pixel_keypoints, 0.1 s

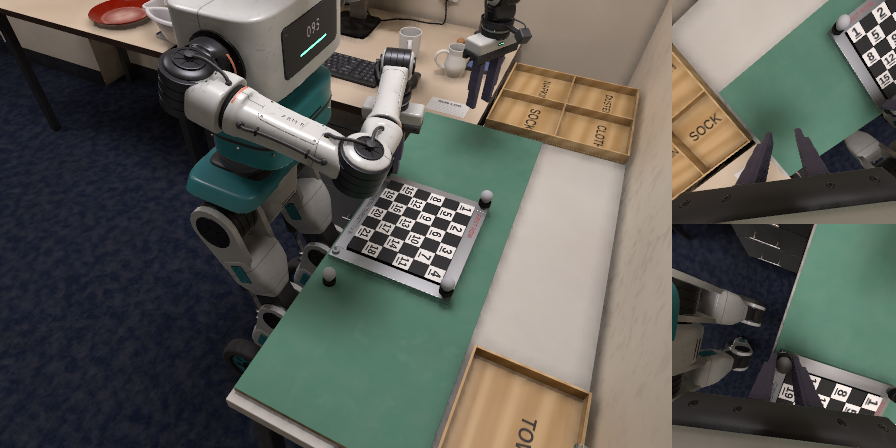R 124 -139 1144, 1 69 72, 96 21 -21, 26. L 352 -307 1183, 1 69 72, -83 40 -38, 40. Base. Camera 788, -1 -69 -72

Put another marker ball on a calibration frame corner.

R555349501543410500558414501 L652244500 B500500500
